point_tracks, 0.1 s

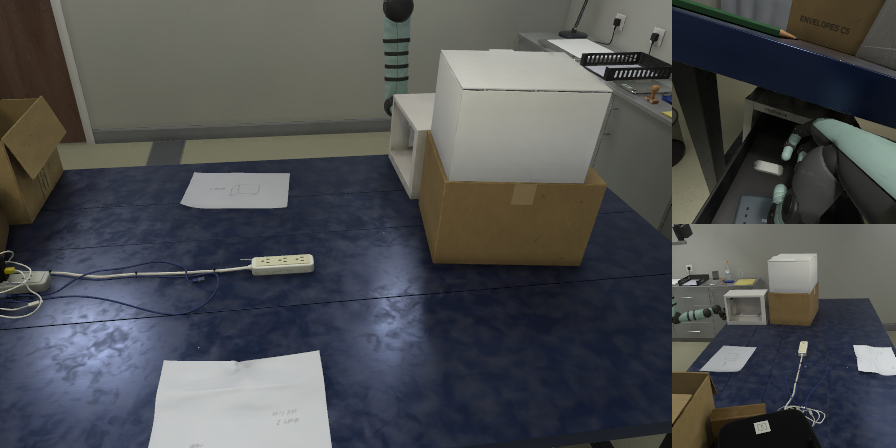R 438 -137 1920, 32 78 54, 2 56 -82, 18, tips 16 23 108, 23 69 109, 5 43 74, -11 40 66, -27 38 60. Base. Camera 1019, 2 -84 -55
0: (449.4, 157.1, 1.856)
1: (455.0, 182.6, 1.936)
2: (457.1, 187.9, 1.905)
3: (0.016, 0.023, 0.108)
4: (0.023, 0.069, 0.109)
5: (0.005, 0.043, 0.074)
6: (-0.011, 0.040, 0.066)
7: (-0.027, 0.038, 0.060)
base: (0.000, 0.000, 0.000)

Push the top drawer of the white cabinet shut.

0: (443.2, 148.0, 1.879)
1: (448.7, 175.3, 1.953)
2: (450.8, 179.5, 1.921)
3: (0.015, 0.025, 0.108)
4: (0.023, 0.068, 0.109)
5: (0.005, 0.043, 0.073)
6: (-0.011, 0.039, 0.066)
7: (-0.027, 0.038, 0.059)
